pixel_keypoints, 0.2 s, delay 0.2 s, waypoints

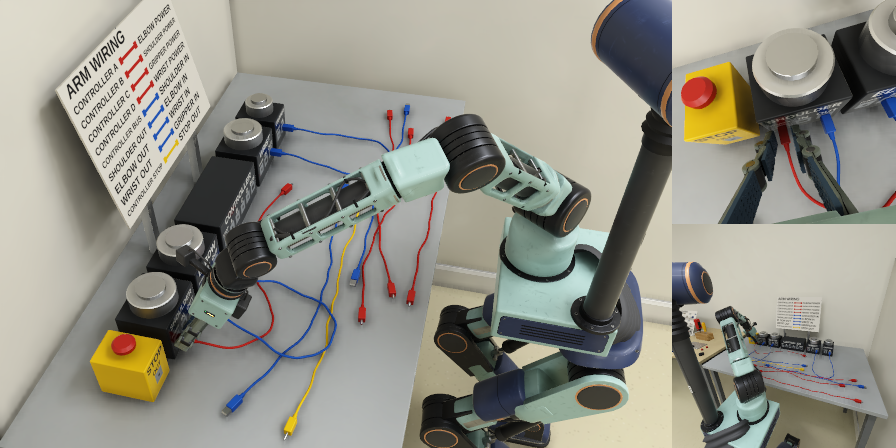R -263 195 1251, -48 55 68, 23 -67 70, 25. Base. Camera 1055, 0 -73 -68

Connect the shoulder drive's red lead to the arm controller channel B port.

R381607495352671496362641496 B500500500
